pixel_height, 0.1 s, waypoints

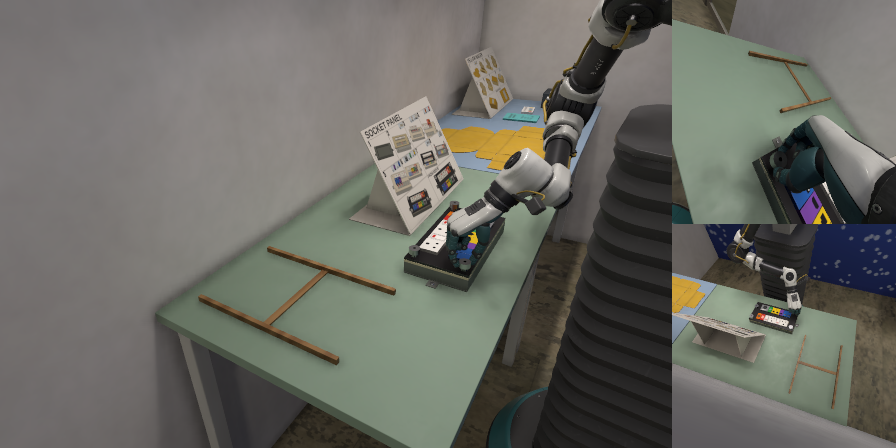R 252 532 779, -1 100 0, -100 -1 -3, 9, tips 12 29 124, 17 62 125, 7 44 70, -10 42 63, -22 41 57. Base. Camera 599, -2 48 87, 100 4 0

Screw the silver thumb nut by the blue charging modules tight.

R463259067500500499491t505500500i498500500m500500500l500500500 B500500500
